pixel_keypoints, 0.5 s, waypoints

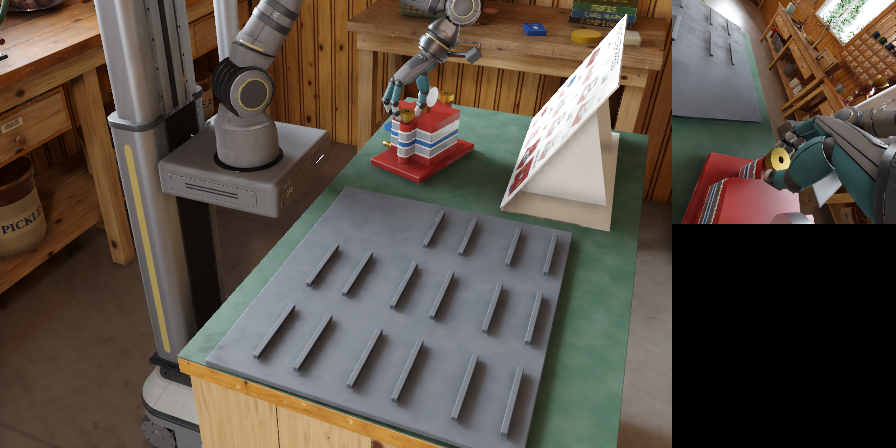R 139 -217 1294, 0 84 54, -95 17 -26, 28, tips 12 19 104, 19 59 106, 3 60 105. Base. Camera 657, -1 -84 -55

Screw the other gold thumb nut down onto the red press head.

R573243500584329502555336499t500493500i499508500m500506500 B500500500
